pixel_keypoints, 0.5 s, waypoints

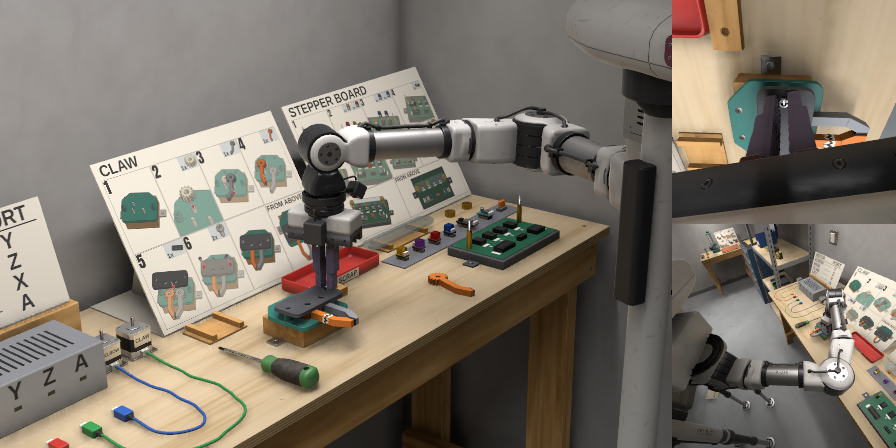R -16 91 1820, 2 94 35, 90 13 -41, 9. Camera 796, -3 -94 -35

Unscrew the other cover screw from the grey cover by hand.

R487478500485585493494579507
